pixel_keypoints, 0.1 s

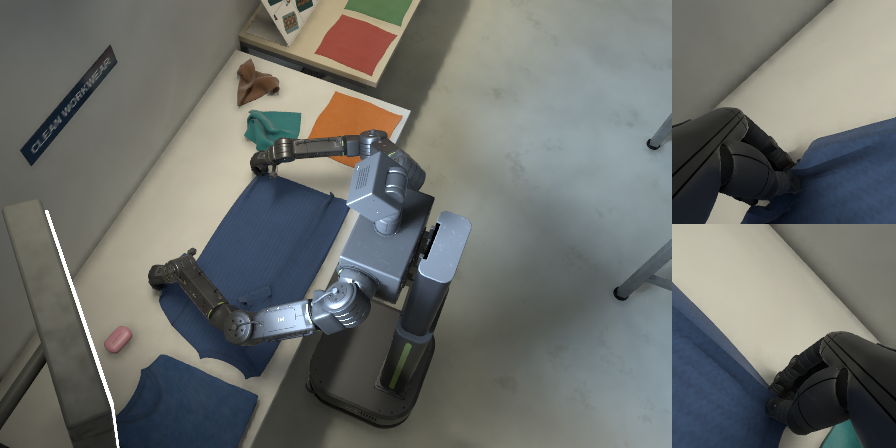R -268 -181 2183, -3 48 87, -92 -35 16, 0, tips 14 34 103, 19 47 105, 4 46 105, -11 41 102, -23 42 92. L -550 180 1969, -5 48 87, 97 25 -8, 0, tips 12 -34 105, 16 -47 107, 3 -44 106, -11 -39 102, -24 -39 92. Base. Camera 2641, 3 -49 -87

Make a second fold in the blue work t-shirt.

R422392495427422495422420495t500517493i498488495m500495498r500501500l500500500 L321555490333581490327579490t503475489i501517493m501508496r500500500l500499500 B500500500
